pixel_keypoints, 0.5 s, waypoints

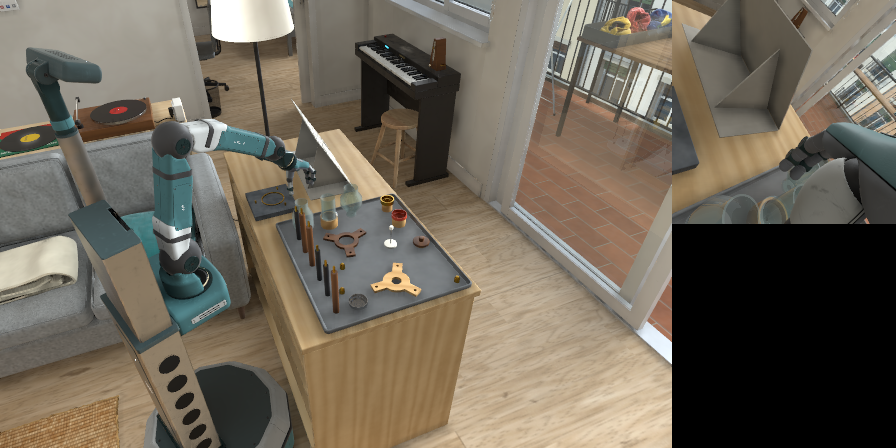R -127 -132 1654, 3 79 61, 65 -48 59, 75, tips 15 3 125, 21 92 126, 4 93 126. Base. Camera 1094, -4 -79 -62

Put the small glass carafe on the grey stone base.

R462424526457474528473457523t500508500i500492500m500494500 B500500500
